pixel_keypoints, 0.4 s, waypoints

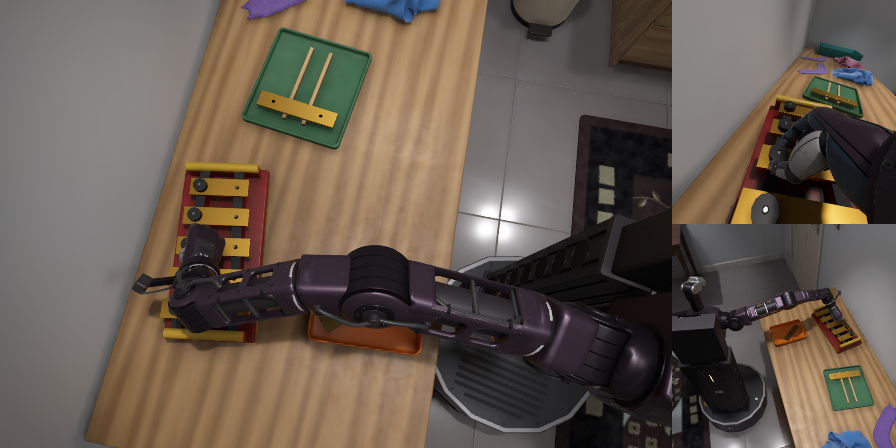R -268 37 827, -47 9 88, 26 -94 23, 11, tips 12 23 104, 14 55 106, 6 38 52, -8 35 47, -18 35 43. Base. Camera 892, -1 -25 -97

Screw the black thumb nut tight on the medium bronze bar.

R358490502355542498349514499t500496500i500504500m500500500r500499501l500500500 B500500500
